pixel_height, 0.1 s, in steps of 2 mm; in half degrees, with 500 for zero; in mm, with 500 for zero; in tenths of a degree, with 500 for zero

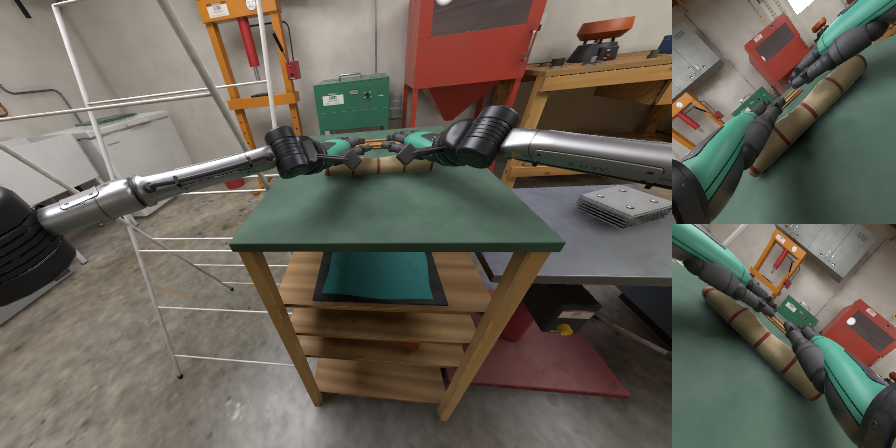R 140 229 493, -11 88 46, -19 -47 86, 29, tips 55 104 74, 27 143 97, 4 153 102, -17 145 97, -40 123 85. L 4 232 514, 20 88 43, -41 47 -78, 29, tips 56 -103 75, 26 -143 97, 5 -151 105, -17 -145 98, -40 -123 85. Base. Camera 1078, -6 58 81, 99 11 0

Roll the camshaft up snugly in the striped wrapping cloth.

R407178427500500500499t499500500i500499501r500500500l500500500 L345181425500500500502t500500499i500500499m500498497r500500501l500500500 B500500500
